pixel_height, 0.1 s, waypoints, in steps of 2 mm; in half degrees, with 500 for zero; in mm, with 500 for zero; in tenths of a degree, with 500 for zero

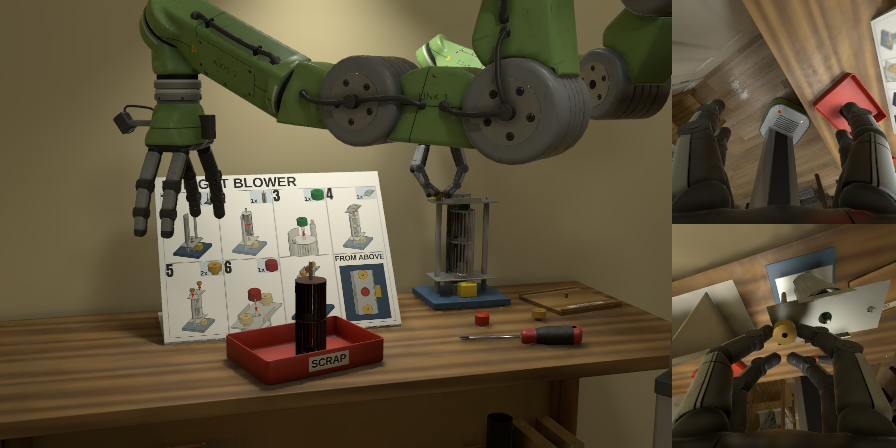R 202 220 1591, 1 99 -15, 100 0 4, 22, tips 18 -18 147, 18 20 147, -18 10 145, -18 -12 145. L -201 185 1074, 0 100 0, 30 0 96, 126, tips 18 74 147, 18 -74 147, -18 -74 147, -18 74 147. Base. Camera 1298, 0 18 98, 100 0 0

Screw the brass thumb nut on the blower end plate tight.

R435189539500553500484t500533482i500454471m500463474r500537475 L181216557 B500500500
